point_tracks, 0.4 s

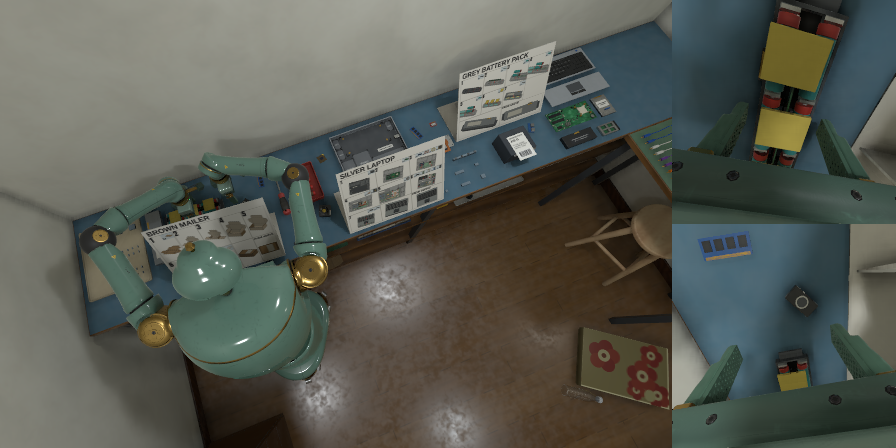R -414 -137 1361, 3 30 95, 34 89 -29, 95. L -585 -60 1419, 2 30 95, 33 90 -29, 74. Base. Camera 1354, -2 -30 -95
0: (220.1, 175.4, 1.247)
1: (226.9, 176.2, 1.378)
2: (234.3, 201.2, 1.345)
10: (180.3, 197.7, 1.305)
11: (195.8, 218.6, 1.405)
12: (191.0, 198.5, 1.433)
base: (0.000, 0.000, 0.000)

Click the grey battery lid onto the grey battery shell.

0: (220.1, 175.5, 1.247)
1: (226.9, 176.3, 1.378)
2: (234.2, 201.3, 1.344)
10: (182.1, 197.1, 1.305)
11: (197.5, 218.0, 1.405)
12: (192.7, 197.9, 1.433)
